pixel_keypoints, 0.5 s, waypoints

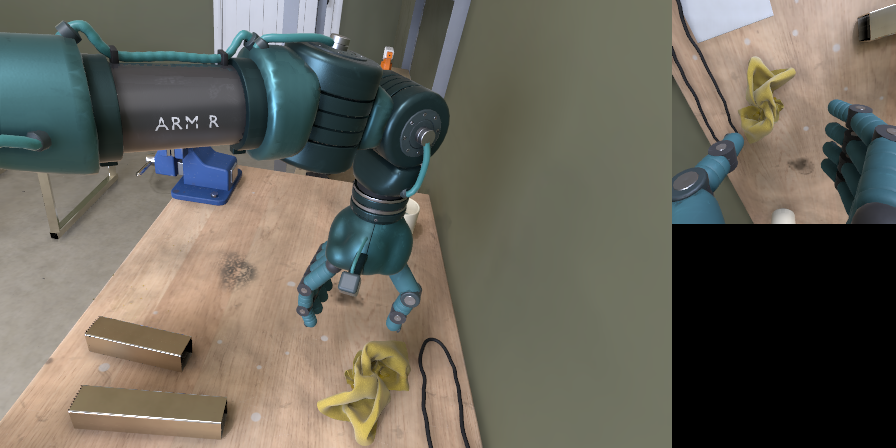R 26 104 545, -13 82 55, -95 -25 16, 79, tips 0 -50 145, 35 48 147, 12 48 147, -12 48 147, -35 48 147. Camera 552, 13 -82 -56

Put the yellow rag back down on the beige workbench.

R536504494559639495480603497t500499500i500500500m500500500r500501500l500500500
